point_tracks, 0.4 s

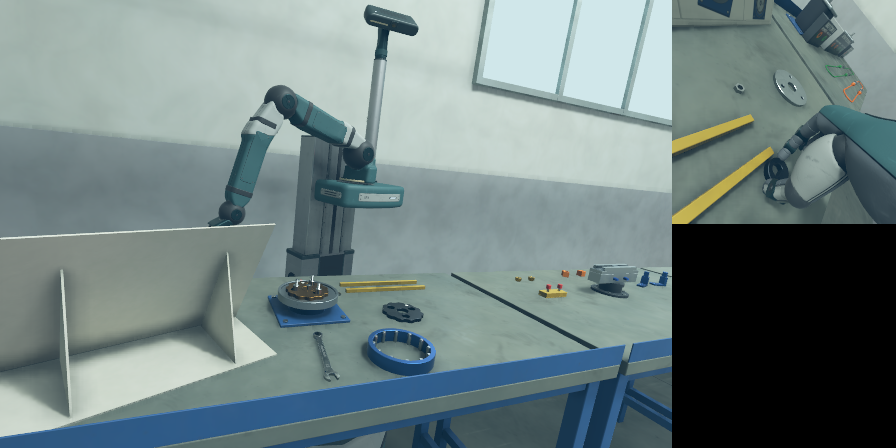R -411 173 988, -15 97 20, -75 2 -66, 15, tips 14 25 124, 15 68 125, 7 43 66. Base. Camera 404, 10 -98 -18
0: (191.0, 243.8, 0.963)
1: (194.4, 284.0, 0.999)
2: (181.4, 285.7, 0.976)
3: (0.014, 0.025, 0.124)
4: (0.015, 0.068, 0.125)
5: (0.007, 0.043, 0.066)
base: (0.000, 0.000, 0.000)

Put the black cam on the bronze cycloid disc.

0: (190.5, 242.0, 0.996)
1: (191.6, 285.0, 0.993)
2: (183.6, 284.9, 0.986)
3: (0.015, 0.028, 0.124)
4: (0.015, 0.065, 0.124)
5: (0.007, 0.044, 0.067)
